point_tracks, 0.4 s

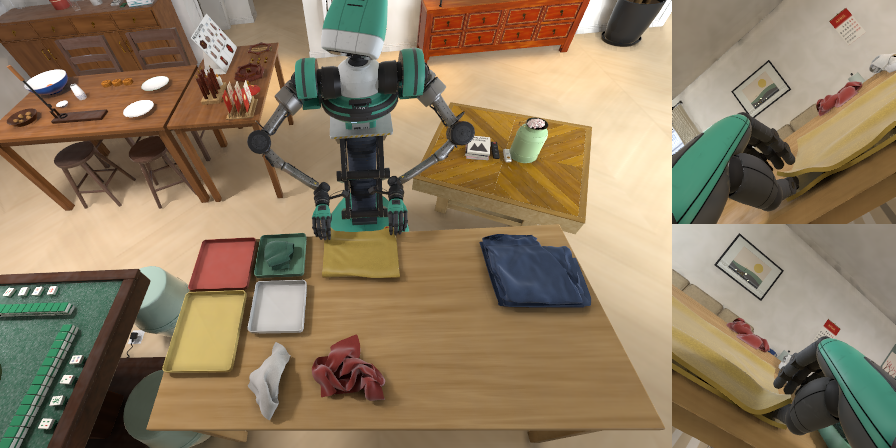R -33 51 1337, 10 99 6, -4 7 -100, 12, tips 15 33 124, 21 60 126, 4 60 125, -12 61 121, -28 63 110. L 231 31 1319, 0 100 7, 13 -7 99, 13, tips 15 -32 124, 22 -59 125, 4 -62 125, -12 -62 122, -28 -63 110. Base. Camera 1108, -9 -61 -79
0: (324.0, 206.4, 1.330)
1: (327.2, 235.0, 1.353)
2: (326.7, 235.8, 1.321)
3: (0.015, 0.033, 0.124)
4: (0.021, 0.060, 0.126)
5: (0.004, 0.060, 0.125)
6: (-0.012, 0.061, 0.121)
7: (-0.028, 0.063, 0.110)
10: (392.0, 201.0, 1.310)
11: (391.6, 230.2, 1.335)
12: (392.0, 230.9, 1.302)
13: (0.015, -0.032, 0.124)
14: (0.022, -0.059, 0.125)
15: (0.004, -0.062, 0.125)
16: (-0.012, -0.062, 0.122)
17: (-0.028, -0.063, 0.110)
base: (0.000, 0.000, 0.000)

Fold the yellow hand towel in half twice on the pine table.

0: (324.0, 205.8, 1.327)
1: (327.3, 234.4, 1.355)
2: (326.5, 235.4, 1.310)
3: (0.015, 0.027, 0.124)
4: (0.021, 0.066, 0.125)
5: (0.004, 0.066, 0.125)
6: (-0.012, 0.065, 0.121)
7: (-0.027, 0.068, 0.109)
10: (392.2, 200.5, 1.307)
11: (391.6, 229.8, 1.335)
12: (392.1, 230.6, 1.292)
13: (0.015, -0.027, 0.124)
14: (0.021, -0.066, 0.125)
15: (0.004, -0.065, 0.125)
16: (-0.012, -0.065, 0.122)
17: (-0.027, -0.067, 0.109)
